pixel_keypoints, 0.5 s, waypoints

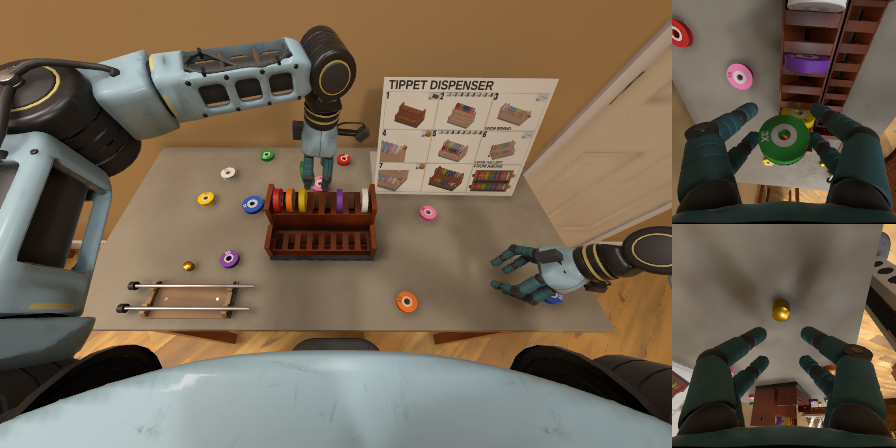R 372 116 497, -39 35 85, -35 80 -49, 35, tips 19 -26 131, 19 25 131, -19 26 131, -19 -26 131. L -45 -116 502, -14 47 87, 5 88 -47, 54, tips 19 35 131, 19 -35 131, -19 -35 131, -19 35 131. Base. Head 0 58. Camera 540, 0 -53 -85

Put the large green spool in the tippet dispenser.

R734560499665558503666596496t500500500i500500500m500500500r500500500 L499390570485468543487432548t500499500i500500500m500504500r500496500 B500500500
